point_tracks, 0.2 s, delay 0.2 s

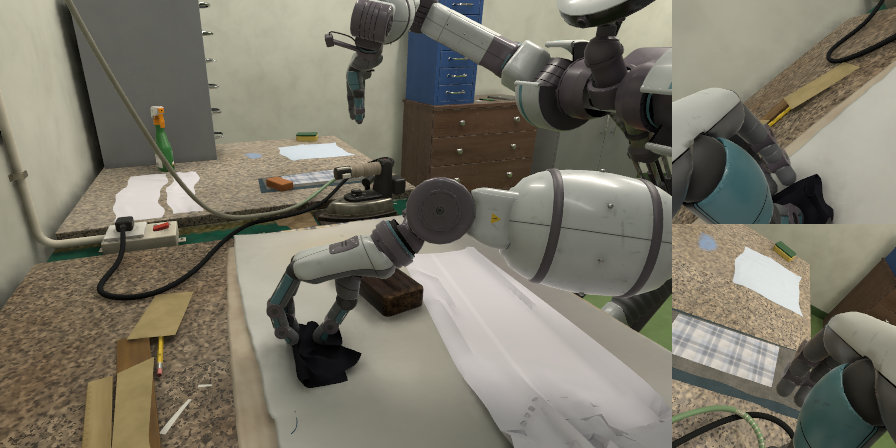R 58 -296 1183, 2 93 37, -7 -37 93, 52, tips 22 21 153, 30 94 154, 6 94 154. L -41 150 630, -26 90 34, 96 23 14, 20, tips 21 -38 153, 30 -78 154, 6 -78 154. Camera 402, -2 -93 -37
0: (356.2, 66.0, 1.139)
1: (358.0, 115.1, 1.150)
2: (355.0, 111.5, 1.217)
3: (0.022, 0.021, 0.153)
4: (0.030, 0.094, 0.154)
5: (0.006, 0.094, 0.154)
10: (328.2, 254.1, 0.589)
11: (320.0, 330.4, 0.632)
12: (292.9, 325.0, 0.627)
13: (0.021, -0.038, 0.153)
14: (0.030, -0.078, 0.154)
15: (0.006, -0.078, 0.154)

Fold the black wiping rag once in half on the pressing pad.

0: (356.3, 65.9, 1.139)
1: (358.1, 115.0, 1.150)
2: (355.1, 111.3, 1.217)
4: (0.029, 0.095, 0.155)
5: (0.006, 0.095, 0.154)
10: (324.7, 255.0, 0.591)
11: (319.2, 330.9, 0.633)
12: (299.3, 328.2, 0.630)
13: (0.022, -0.046, 0.152)
14: (0.030, -0.072, 0.154)
15: (0.006, -0.073, 0.154)
